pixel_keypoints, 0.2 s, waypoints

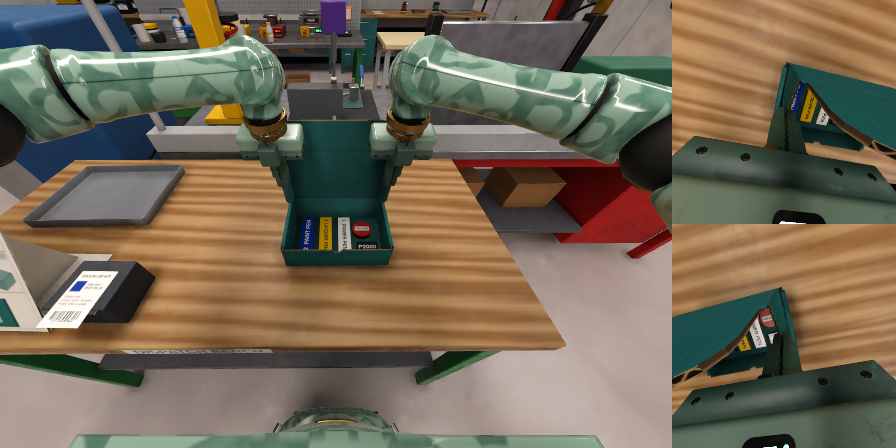R 119 -99 496, 0 55 84, 100 1 0, 2. L -116 -96 494, 0 55 84, 100 0 0, 2. Base. Head 0 48. Camera 502, 0 -66 -75

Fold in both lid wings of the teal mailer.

R569419470549460505556461505 L431420470450462506443462505 B500500501
